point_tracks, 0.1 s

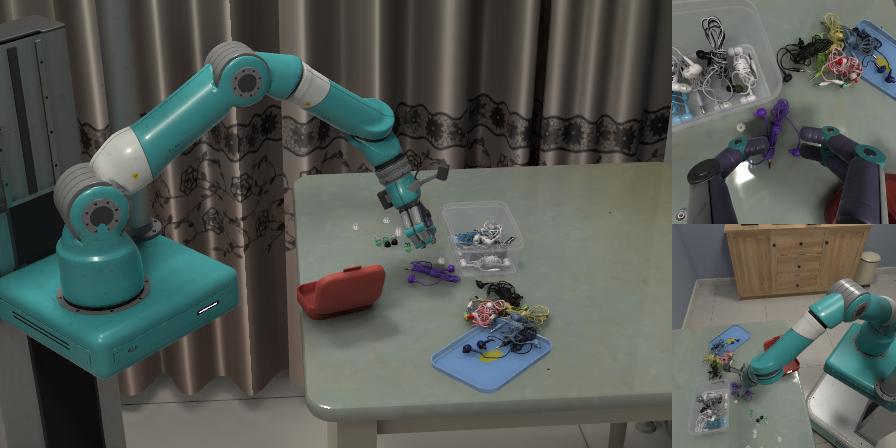R 162 32 1912, 47 88 12, -23 26 -94, 27, tips 0 -21 108, 10 20 109, -10 20 109. Camera 1728, -1 -89 -46
0: (397.6, 179.7, 1.897)
1: (432.0, 237.9, 1.934)
2: (427.9, 245.3, 1.890)
3: (0.000, -0.021, 0.108)
4: (0.010, 0.020, 0.109)
5: (-0.010, 0.020, 0.109)

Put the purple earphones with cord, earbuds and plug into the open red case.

0: (399.9, 183.0, 1.902)
1: (434.2, 240.9, 1.939)
2: (430.2, 248.4, 1.895)
